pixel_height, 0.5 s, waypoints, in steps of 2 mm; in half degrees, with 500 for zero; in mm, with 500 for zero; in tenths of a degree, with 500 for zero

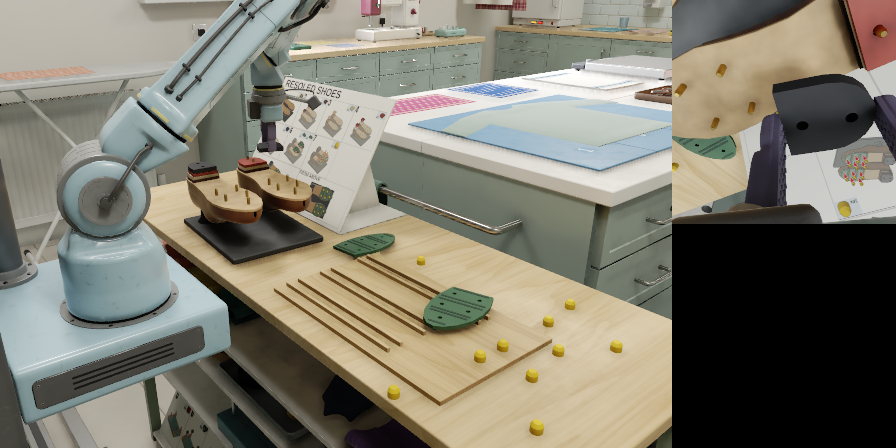R -137 318 1247, 0 100 1, -31 -1 95, 51. Base. Camera 1258, 0 37 93, 100 1 0

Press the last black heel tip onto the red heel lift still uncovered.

R253148459501469499491 B500500500
